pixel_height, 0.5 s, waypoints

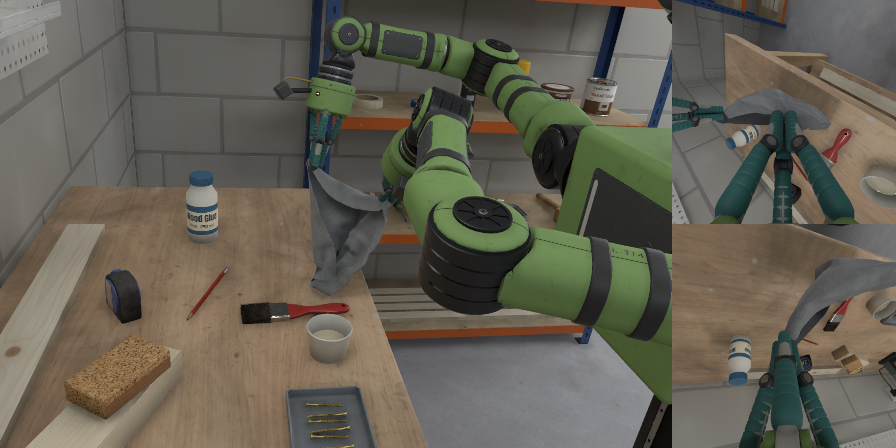R -11 352 1015, -16 96 -24, 82 -1 -58, 4. L 113 355 876, -17 76 63, 75 52 -42, 4. Camera 538, 3 43 90, 100 -7 0

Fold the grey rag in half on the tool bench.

R341142218484541495502 L401181210494509506496
